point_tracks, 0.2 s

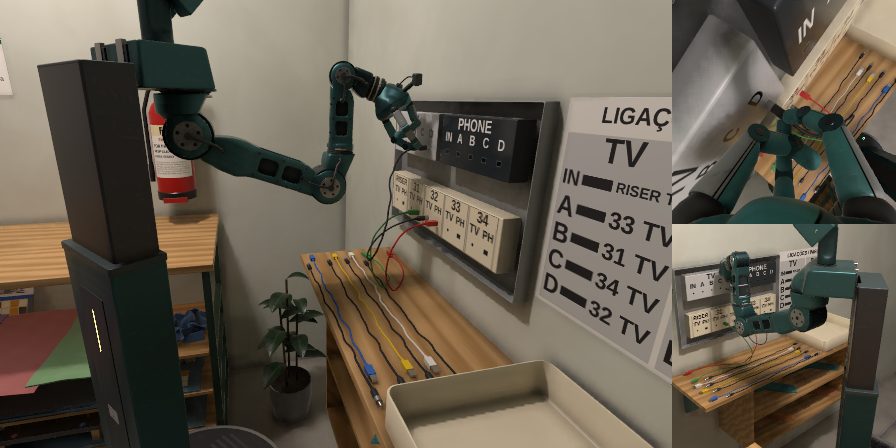R 197 -195 959, 53 85 0, -83 52 -21, 14, tips 0 30 105, 7 4 150, -7 4 150. Base. Camera 493, 1 -95 -30
0: (389.6, 101.3, 0.959)
1: (421.1, 139.7, 0.963)
2: (410.3, 146.3, 0.955)
3: (0.000, 0.030, 0.105)
4: (0.007, 0.004, 0.150)
5: (-0.007, 0.004, 0.150)
base: (0.000, 0.000, 0.000)

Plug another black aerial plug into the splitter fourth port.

0: (389.4, 101.3, 0.958)
1: (420.3, 140.1, 0.961)
2: (410.8, 145.9, 0.955)
3: (0.000, 0.030, 0.107)
4: (0.009, 0.005, 0.148)
5: (-0.009, 0.005, 0.148)
base: (0.000, 0.000, 0.001)
